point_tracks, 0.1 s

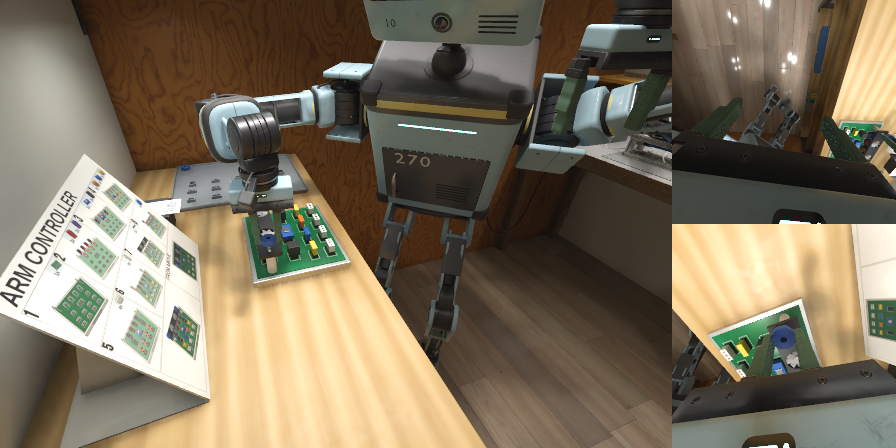R -137 25 663, 0 83 56, -98 10 -16, 29. L 378 -146 471, 0 84 54, -99 8 -13, 110. Base. Camera 1293, 0 -84 -54
0: (259.6, 182.0, 0.595)
1: (279.4, 234.0, 0.666)
2: (254.7, 236.7, 0.659)
10: (640.0, 24.3, 0.406)
11: (557.3, 123.9, 0.463)
12: (637.3, 119.8, 0.480)
base: (0.000, 0.000, 0.000)

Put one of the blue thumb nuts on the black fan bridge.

0: (259.7, 184.4, 0.599)
1: (277.1, 236.4, 0.668)
2: (257.3, 238.7, 0.661)
10: (639.5, 24.1, 0.406)
11: (556.8, 123.6, 0.463)
12: (636.8, 119.6, 0.480)
